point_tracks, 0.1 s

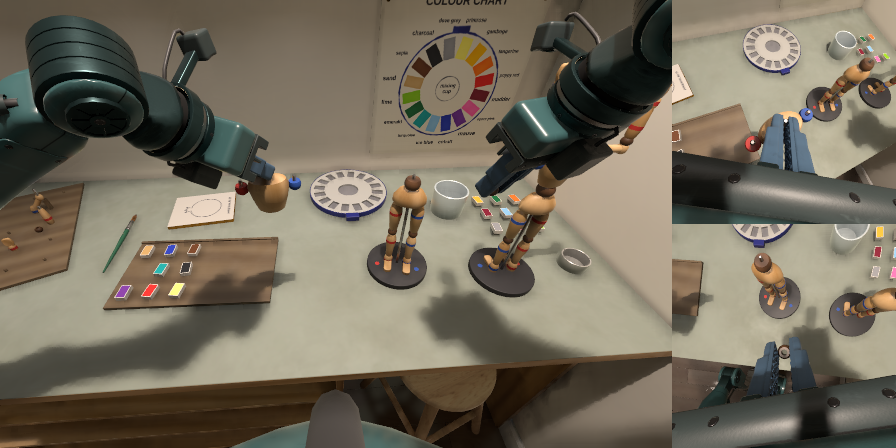R 197 -50 374, -15 42 89, 93 -24 28, 14. L -101 -74 406, 35 13 93, 87 33 -37, 4. Base. Head 0 41. Camera 509, 0 -75 -66
0: (577.6, 109.8, 0.266)
1: (482.5, 185.8, 0.369)
2: (503.7, 180.3, 0.378)
10: (189.7, 132.0, 0.294)
11: (267.6, 170.7, 0.401)
12: (253.7, 166.0, 0.410)
base: (0.000, 0.000, 0.000)
head: (-0.002, 0.720)

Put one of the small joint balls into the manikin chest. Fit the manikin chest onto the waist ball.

0: (583.9, 99.8, 0.265)
1: (489.9, 178.3, 0.368)
2: (502.2, 174.8, 0.374)
10: (213.0, 122.1, 0.298)
11: (285.4, 163.6, 0.403)
12: (274.1, 159.5, 0.411)
